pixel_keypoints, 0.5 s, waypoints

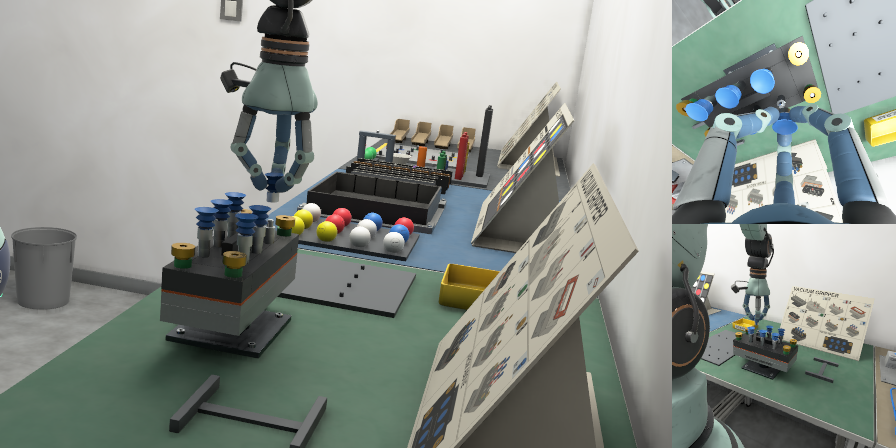R -81 -56 1058, -11 96 25, 92 0 40, 15, tips 0 -15 146, 14 8 146, -13 8 145. Base. Camera 401, 10 -96 -24

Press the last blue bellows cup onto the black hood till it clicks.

R445315499429454501444455496t500518491i479486486m518489488 B500500500
